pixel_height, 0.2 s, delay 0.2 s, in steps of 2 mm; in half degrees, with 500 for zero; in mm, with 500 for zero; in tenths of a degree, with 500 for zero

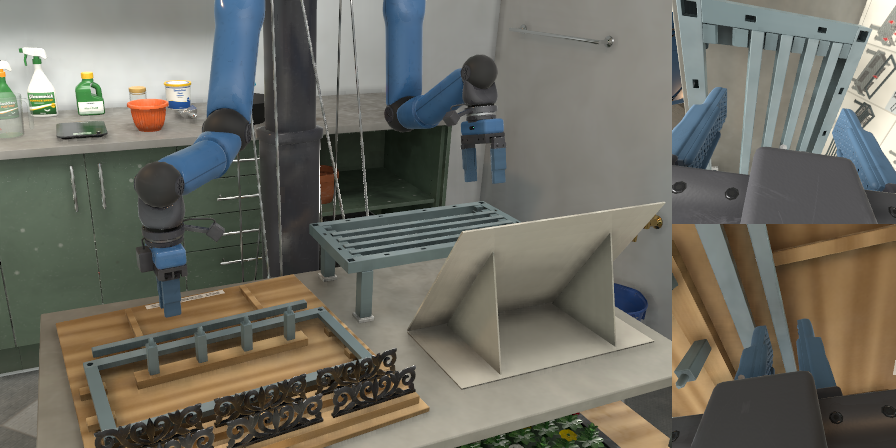R -282 557 1008, 0 100 1, -45 -1 89, 24. L 331 419 1351, 10 97 -24, 36 -26 -89, 94. Base. Camera 1492, 1 37 93, 100 -2 0

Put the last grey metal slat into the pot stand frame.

R123322461498499500500 L483176537 B500500500
